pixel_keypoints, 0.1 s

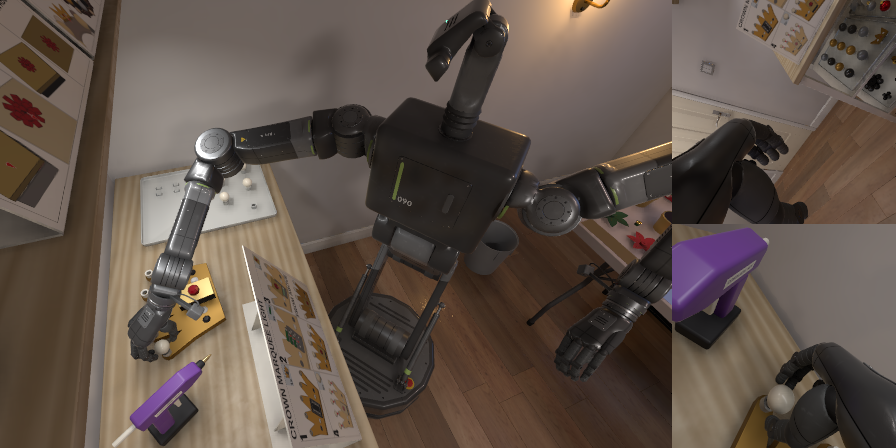R -421 295 820, -5 65 76, -65 55 -52, 38, tips 15 21 124, 23 74 126, 7 73 126, -10 40 65, -21 39 59. L 527 305 745, 0 92 38, 93 -13 33, 60, tips 15 -9 124, 21 -84 125, 4 -84 125, -12 -85 122, -27 -84 111. Base. Camera 896, 5 -65 -75

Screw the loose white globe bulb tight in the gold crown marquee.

R307647499334667498317693498t500500500i500500500m500500500r500500501l500500501 L752638500749697500724712500t500500500i500500500m500500500r500499500l499497498 B500500500
